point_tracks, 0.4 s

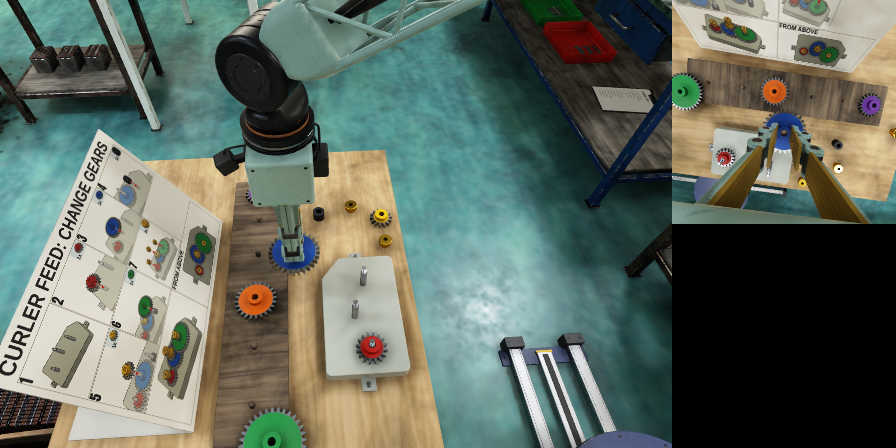R -72 32 713, -1 62 79, -8 -79 61, 24. Base. Camera 719, -1 -62 -78
0: (286.1, 194.5, 0.618)
1: (292.4, 252.9, 0.699)
2: (291.9, 231.5, 0.727)
base: (0.000, 0.000, 0.000)

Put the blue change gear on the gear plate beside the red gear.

0: (316.7, 212.4, 0.595)
1: (320.7, 268.6, 0.679)
2: (319.2, 250.5, 0.700)
